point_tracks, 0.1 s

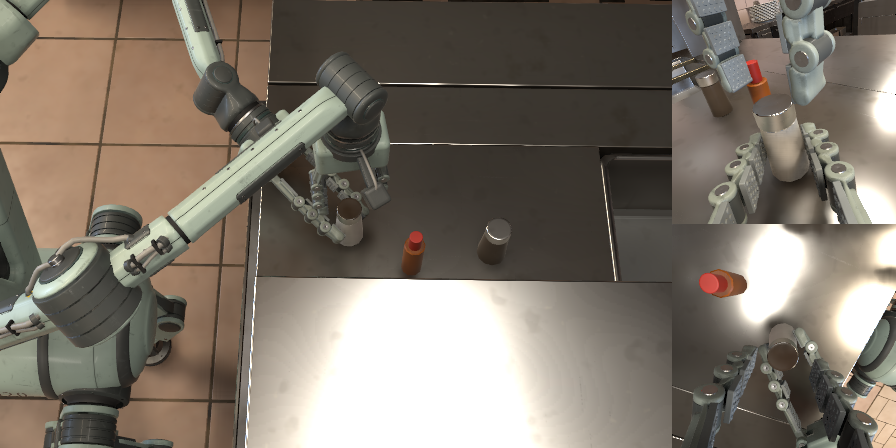R 16 -33 1203, 0 44 90, -99 13 -7, 54. L 10 -8 1269, 70 71 -2, -68 66 -32, 35. Camera 1182, 0 -44 -90
0: (349.0, 148.5, 1.096)
1: (376.3, 192.9, 1.206)
2: (318.8, 200.5, 1.201)
10: (279.7, 153.6, 1.272)
11: (328.7, 230.8, 1.261)
12: (356.3, 203.7, 1.278)

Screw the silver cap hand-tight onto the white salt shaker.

0: (335.1, 153.5, 1.060)
1: (364.6, 198.8, 1.170)
2: (305.3, 206.6, 1.165)
10: (282.4, 152.8, 1.272)
11: (333.8, 227.6, 1.262)
12: (356.6, 205.3, 1.276)
